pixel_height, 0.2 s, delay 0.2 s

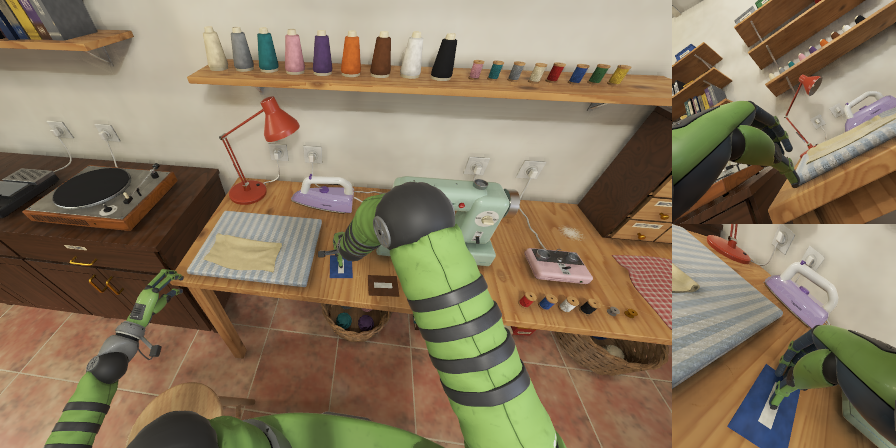R 15 767 611, -1 99 11, -12 -11 99, 28, tips 15 20 147, 23 63 144, 6 64 144. L -488 726 474, 16 50 85, -9 87 -49, 32, tips 15 -17 147, 23 -64 144, 6 -64 143. Camera 786, 0 70 72, 100 0 0

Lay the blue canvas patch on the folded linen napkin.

R337262016500490500504t501495500i500501500m500500500 L177285061500500500499t500500500i500499500m500500500
